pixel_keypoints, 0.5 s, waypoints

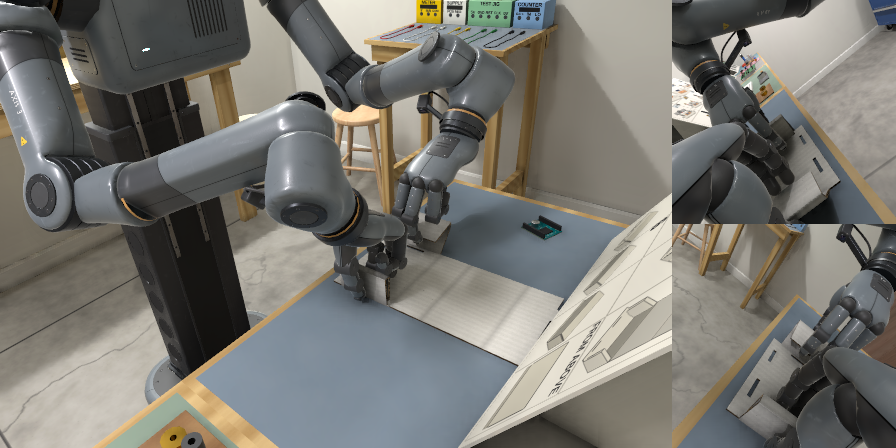R 42 74 641, 9 85 52, 65 -45 61, 19, tips 16 27 124, 25 61 124, 6 64 124, -13 40 65. L 122 2 712, -2 91 42, 65 -31 69, 34, tips 17 -20 124, 26 -71 124, 6 -71 125, -13 -41 66. Base. Camera 418, -8 -85 -52

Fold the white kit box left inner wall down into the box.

R527471505523599506539579502t501504500i500503501m500500501r500501500 L581394479590497492576514515t501493499i500502500m500503499r500500495 B500500500
